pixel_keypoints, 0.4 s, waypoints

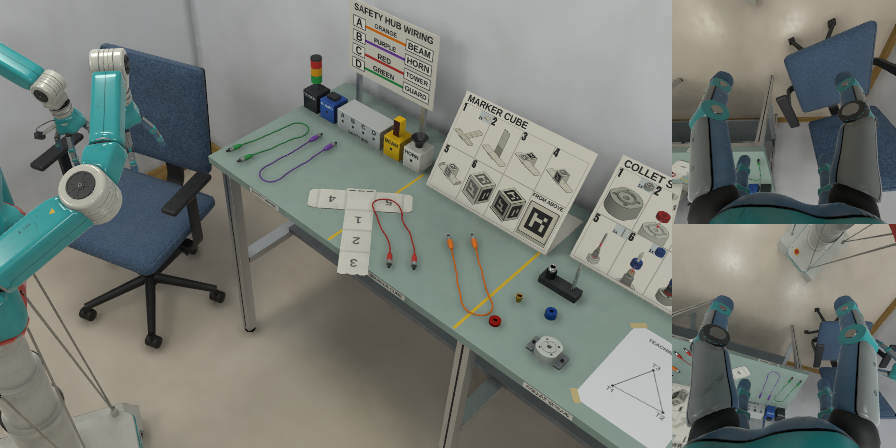R -464 -168 1642, 0 73 68, -35 -64 69, 126, tips 0 -73 123, 72 0 123, 0 72 123, -72 0 123. L -712 -222 2059, 16 62 77, -99 8 14, 126, tips 0 73 123, 73 0 123, 0 -73 123, -73 0 123. Base. Camera 1403, 0 -73 -68

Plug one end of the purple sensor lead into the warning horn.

R282320499 L229334500223385500272377500 B520499490
